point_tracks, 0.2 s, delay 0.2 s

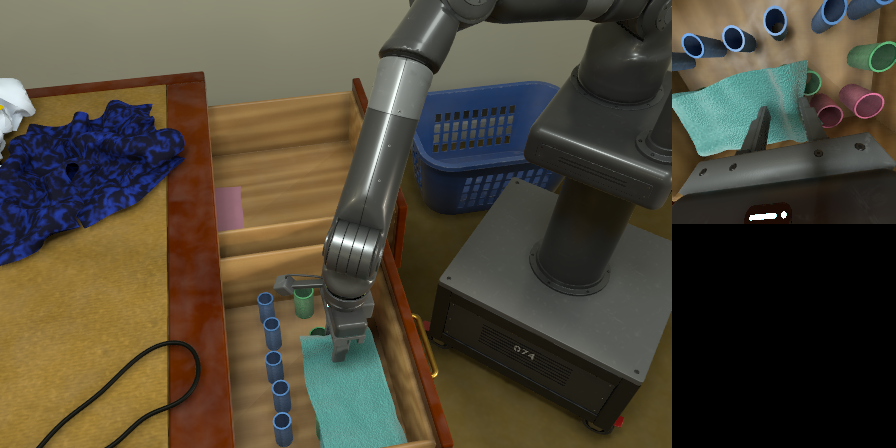R -1 191 1023, -11 70 71, -21 -71 67, 42. Camera 977, 0 -69 -73
0: (343.3, 295.0, 0.938)
1: (338.3, 357.1, 1.003)
2: (330.1, 324.9, 1.044)

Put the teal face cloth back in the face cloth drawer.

0: (343.4, 292.4, 0.933)
1: (338.7, 356.5, 0.996)
2: (329.7, 321.1, 1.041)
